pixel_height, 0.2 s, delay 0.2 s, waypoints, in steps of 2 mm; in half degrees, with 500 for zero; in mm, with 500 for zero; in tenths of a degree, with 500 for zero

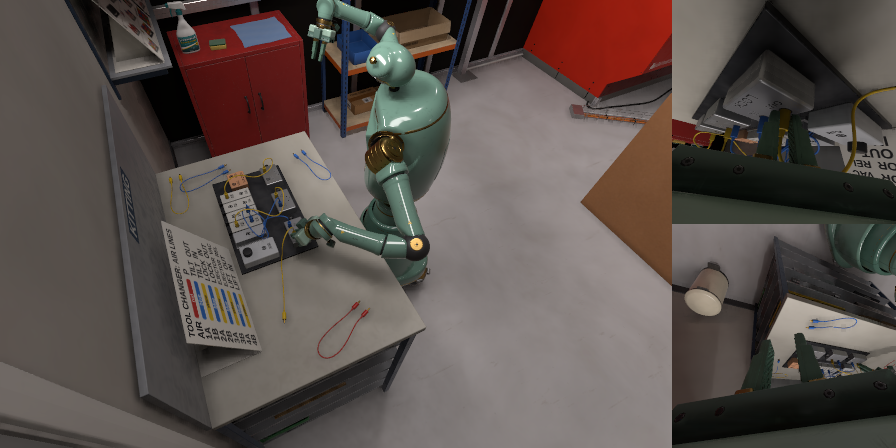R -83 866 1581, -23 90 -37, 86 1 -52, 26. L -148 1104 779, -56 73 39, -58 0 -82, 12. Base. Camera 2020, 0 80 60, 100 0 0

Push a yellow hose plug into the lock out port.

R316056577 L295233458499499499508 B500500499
